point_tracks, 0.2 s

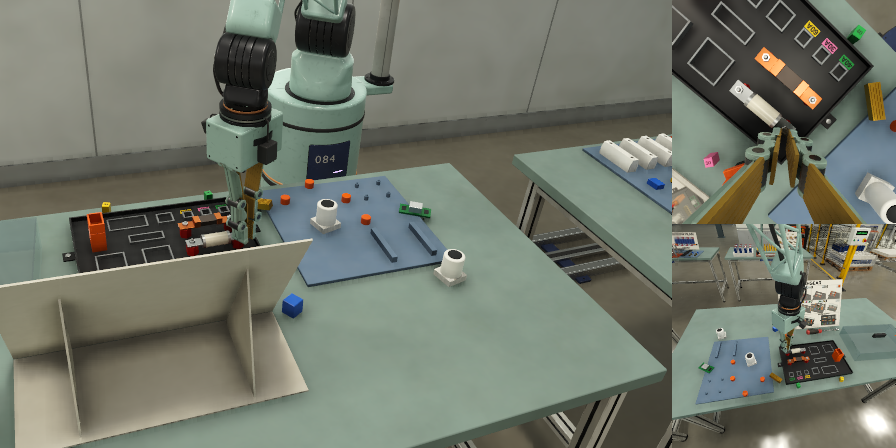R -178 9 1320, -9 82 56, 55 -43 72, 11. Base. Camera 1617, 10 -82 -56
0: (243.7, 174.1, 1.253)
1: (237.9, 231.1, 1.309)
2: (248.1, 224.3, 1.331)
base: (0.000, 0.000, 0.000)

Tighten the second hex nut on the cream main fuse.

0: (243.9, 173.4, 1.254)
1: (235.3, 232.0, 1.305)
2: (249.6, 222.1, 1.337)
